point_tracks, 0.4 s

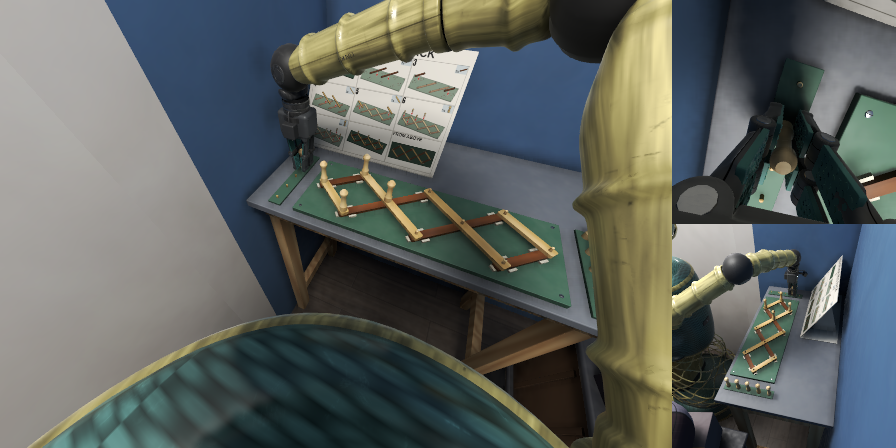R -93 -179 689, 0 64 77, 91 32 -27, 14. Base. Camera 435, 0 -64 -77
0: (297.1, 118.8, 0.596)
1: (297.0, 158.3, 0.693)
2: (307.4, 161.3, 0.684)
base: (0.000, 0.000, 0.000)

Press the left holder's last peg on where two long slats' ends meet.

0: (296.7, 112.4, 0.583)
1: (298.8, 154.1, 0.678)
2: (305.0, 155.9, 0.673)
